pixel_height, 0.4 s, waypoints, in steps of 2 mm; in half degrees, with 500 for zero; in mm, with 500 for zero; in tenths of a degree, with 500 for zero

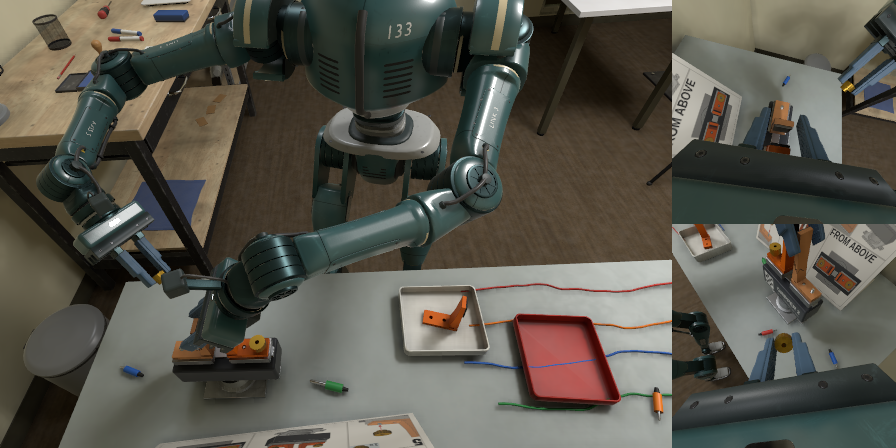R -351 543 369, 55 71 -44, -44 -20 -87, 23. L -243 516 252, -70 71 -1, 0 0 100, 38. Base. Camera 1502, -5 76 65, 100 7 0

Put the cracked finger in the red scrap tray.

R154273480500500500477 L191328491500500500500
